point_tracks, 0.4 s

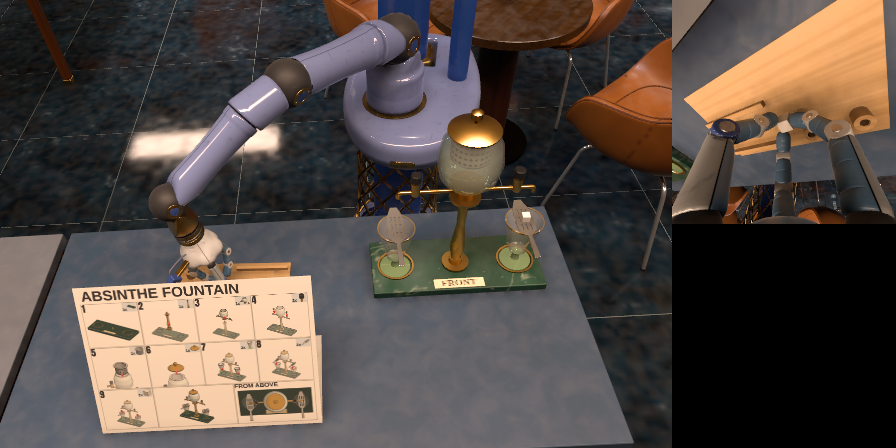R -257 121 1296, 26 64 72, -51 -54 67, 17, tips 0 -17 146, 14 8 146, -15 8 146. Base. Camera 1065, -5 -67 -74
0: (197.0, 243.7, 1.210)
1: (223.3, 281.9, 1.284)
2: (217.0, 271.9, 1.309)
3: (0.000, -0.017, 0.146)
4: (0.014, 0.008, 0.146)
5: (-0.015, 0.008, 0.146)
base: (0.000, 0.000, 0.000)

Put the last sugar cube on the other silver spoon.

0: (196.6, 233.4, 1.187)
1: (222.1, 270.9, 1.265)
2: (218.2, 264.9, 1.280)
3: (0.000, -0.014, 0.145)
4: (0.012, 0.007, 0.145)
5: (-0.012, 0.006, 0.145)
